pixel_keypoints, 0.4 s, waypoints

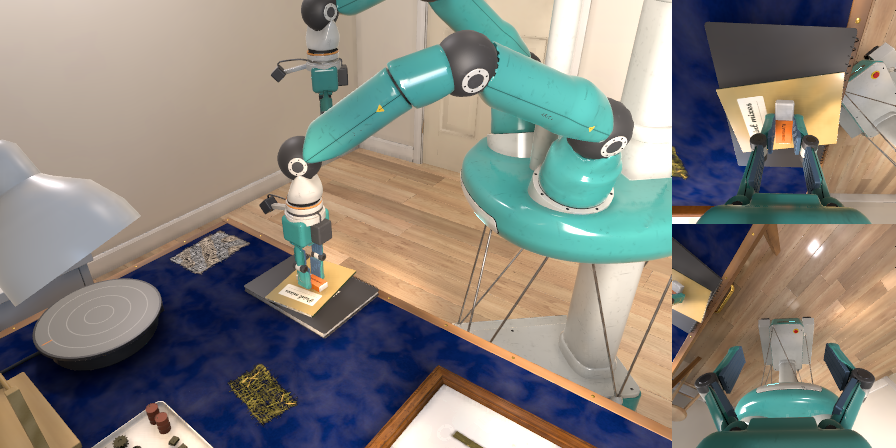R -18 -205 1092, 5 86 51, -6 -50 86, 96. L -46 95 944, 5 86 51, 67 -41 62, 21. Camera 594, -5 -86 -51

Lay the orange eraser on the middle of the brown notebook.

R487270500 L469491500485564505463586494
